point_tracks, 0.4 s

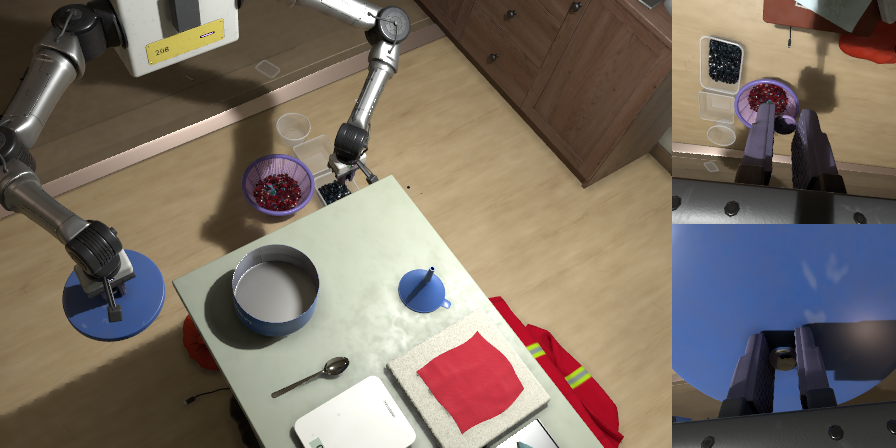R -447 129 1356, -10 50 86, -84 42 -34, 20. L 24 -138 1961, -10 51 86, -84 42 -34, 17. Base. Camera 2227, 9 -51 -86
0: (99.1, 260.1, 1.253)
1: (120.8, 283.0, 1.363)
2: (101.7, 292.1, 1.349)
10: (347.8, 150.4, 1.858)
11: (337.8, 177.8, 1.955)
12: (348.5, 172.8, 1.967)
base: (0.000, 0.000, 0.000)

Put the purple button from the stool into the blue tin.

0: (99.1, 260.0, 1.252)
1: (116.0, 285.2, 1.359)
2: (106.5, 289.7, 1.352)
10: (348.0, 132.0, 1.779)
11: (338.2, 161.3, 1.876)
12: (348.0, 157.0, 1.887)
